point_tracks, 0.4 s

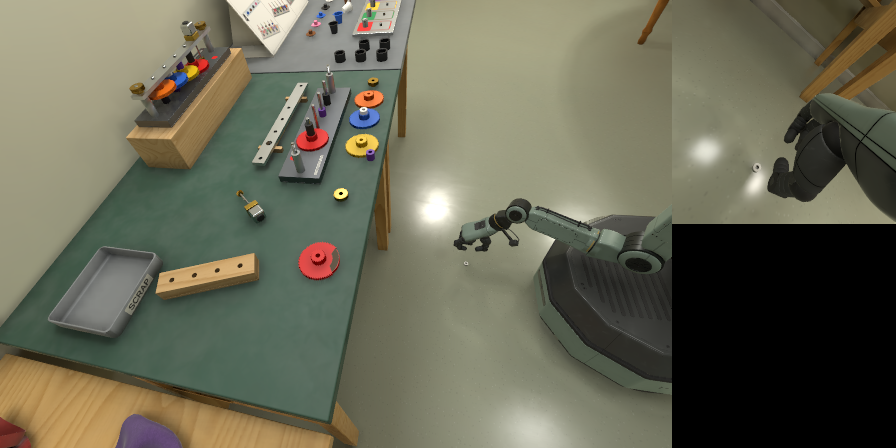R 538 103 1350, 15 61 78, -97 -6 24, 16, tips 22 31 128, 23 79 130, 8 53 89, -13 48 79. Base. Camera 1310, -15 -61 -78
0: (474.1, 231.0, 1.256)
1: (473.9, 249.0, 1.346)
2: (464.4, 248.3, 1.354)
3: (0.022, 0.031, 0.128)
4: (0.023, 0.079, 0.130)
5: (0.008, 0.053, 0.089)
6: (-0.013, 0.048, 0.079)
base: (0.000, 0.000, 0.000)

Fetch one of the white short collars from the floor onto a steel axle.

0: (471.7, 239.4, 1.299)
1: (471.3, 256.2, 1.388)
2: (462.5, 255.5, 1.397)
3: (0.022, 0.032, 0.129)
4: (0.023, 0.080, 0.131)
5: (0.008, 0.053, 0.090)
6: (-0.013, 0.048, 0.080)
